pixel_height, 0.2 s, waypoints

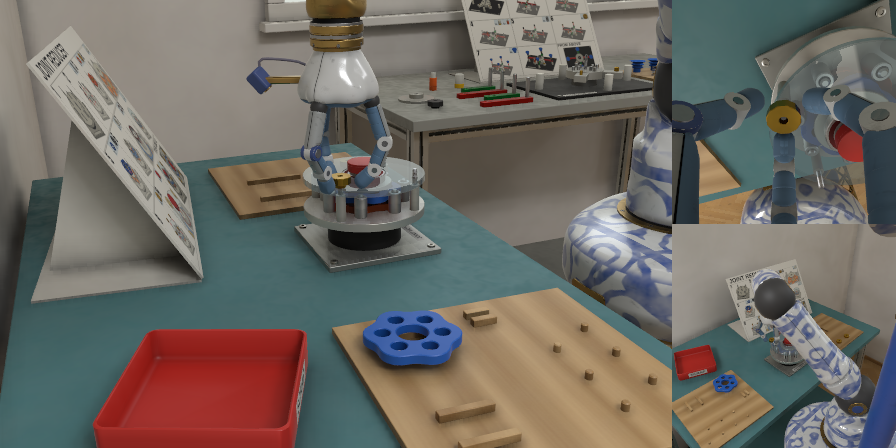R -3 250 811, -1 100 0, 56 0 83, 33, tips 0 -25 146, 21 12 147, -21 13 146. Base. Camera 361, -1 36 93, 100 3 0

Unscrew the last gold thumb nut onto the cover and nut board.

R339176111500511500501t500500500i500500500m500499500
